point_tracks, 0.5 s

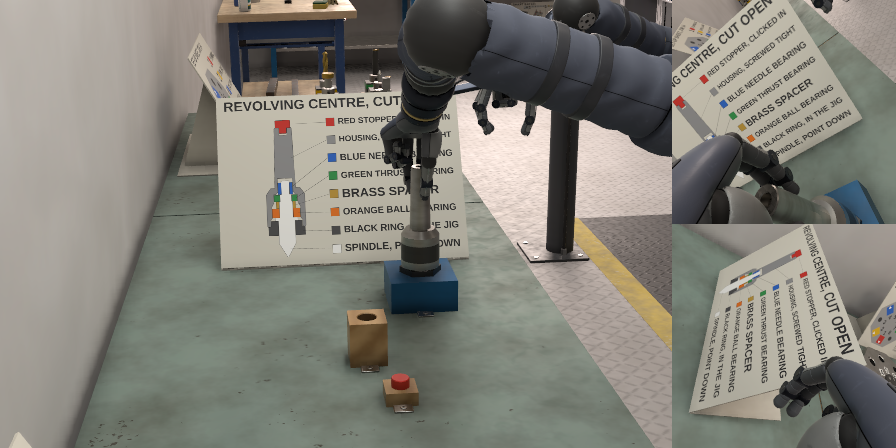R 288 -164 1760, 3 95 30, -92 -9 37, 47, tips 15 16 124, 24 78 126, 6 78 125, -10 40 66, -21 39 59. L 126 -55 1554, 2 95 31, 21 30 -93, 21, tips 16 -28 124, 24 -64 126, 6 -64 125, -10 -42 56, -22 -42 51. Base. Camera 609, -3 -95 -31
0: (507.4, 54.2, 1.724)
1: (525.6, 126.7, 1.747)
2: (486.5, 124.4, 1.772)
3: (0.015, 0.016, 0.124)
4: (0.024, 0.078, 0.126)
5: (0.006, 0.078, 0.125)
6: (-0.010, 0.040, 0.066)
7: (-0.021, 0.039, 0.059)
10: (419.9, 106.5, 1.518)
11: (423.3, 189.6, 1.536)
12: (415.5, 182.4, 1.573)
13: (0.016, -0.028, 0.124)
14: (0.024, -0.064, 0.126)
15: (0.006, -0.064, 0.125)
16: (-0.010, -0.042, 0.056)
17: (-0.022, -0.042, 0.051)
base: (0.000, 0.000, 0.000)

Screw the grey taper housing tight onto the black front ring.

0: (507.3, 54.2, 1.723)
1: (525.4, 126.6, 1.747)
2: (486.5, 124.4, 1.772)
10: (418.2, 106.4, 1.519)
11: (414.0, 188.1, 1.544)
12: (422.4, 183.9, 1.565)
13: (0.015, -0.041, 0.121)
14: (0.023, -0.056, 0.124)
15: (0.006, -0.058, 0.123)
